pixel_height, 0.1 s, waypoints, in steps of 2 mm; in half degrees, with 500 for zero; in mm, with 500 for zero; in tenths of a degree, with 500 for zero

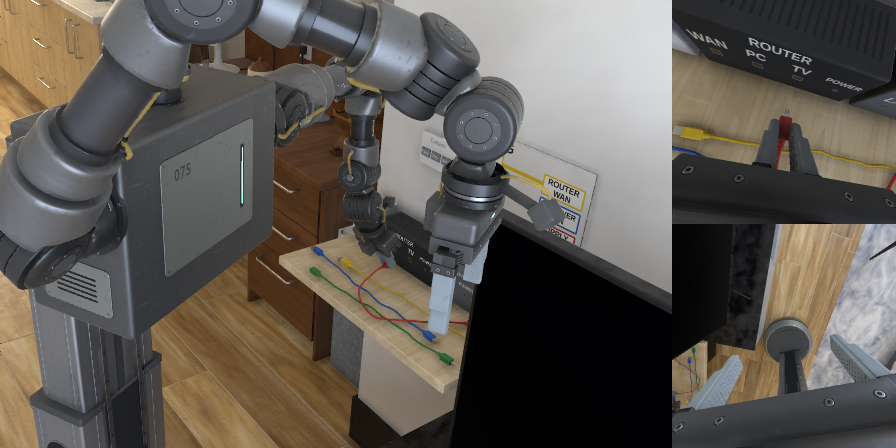R 163 449 716, 0 100 0, -45 0 -89, 110. L 182 921 1610, 38 87 33, 66 0 -75, 14. Base. Camera 1781, 3 46 89, 100 -6 0

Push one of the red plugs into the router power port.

R456295666 L403267426500498500486 B500500500
